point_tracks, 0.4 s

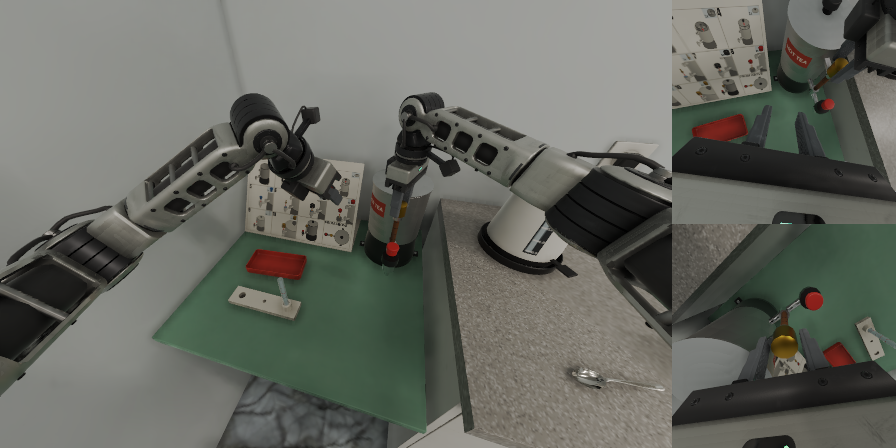R 154 -41 539, 0 77 64, -62 50 -60, 43. L -15 -60 466, 39 30 87, 77 41 -48, 34. Base. Head 5 40. Camera 581, 0 -77 -64
0: (409.5, 158.4, 0.462)
1: (404.5, 200.1, 0.558)
2: (392.9, 212.0, 0.520)
10: (296.5, 163.5, 0.362)
11: (337.6, 198.7, 0.453)
12: (318.1, 189.7, 0.479)
base: (0.000, 0.000, 0.000)
head: (0.087, 0.696)

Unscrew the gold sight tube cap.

0: (409.6, 158.4, 0.462)
1: (401.6, 203.4, 0.547)
2: (396.2, 208.4, 0.531)
10: (296.5, 163.5, 0.362)
11: (337.6, 198.7, 0.453)
12: (318.0, 189.7, 0.479)
head: (0.087, 0.694)
